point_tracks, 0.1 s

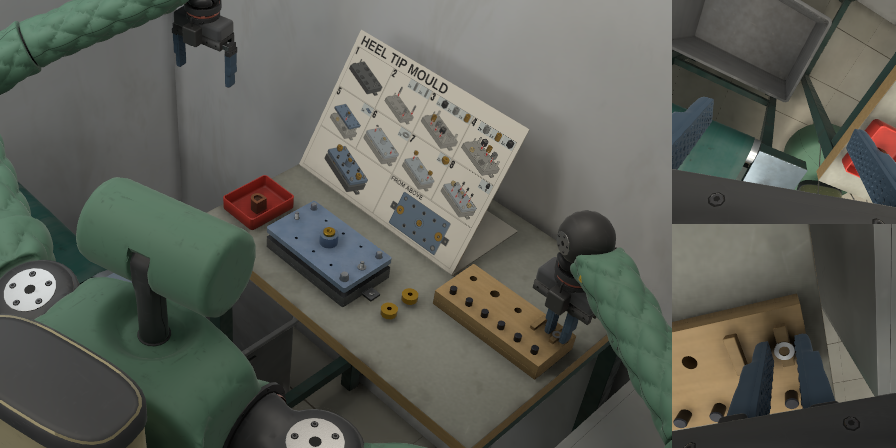R 373 179 1689, -6 75 66, 69 51 -52, 19. L -257 -303 1979, -5 74 67, 84 39 -37, 110. Camera 1283, 6 -75 -66
0: (572.9, 278.5, 1.610)
1: (548.1, 323.0, 1.699)
2: (566.9, 336.3, 1.679)
10: (202.3, 14.8, 1.899)
11: (230.9, 79.9, 1.955)
12: (178.4, 57.6, 2.003)

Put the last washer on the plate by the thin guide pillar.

0: (572.3, 278.7, 1.610)
1: (548.6, 323.5, 1.699)
2: (566.1, 335.7, 1.680)
10: (202.4, 14.9, 1.899)
11: (231.0, 79.9, 1.955)
12: (178.5, 57.6, 2.004)
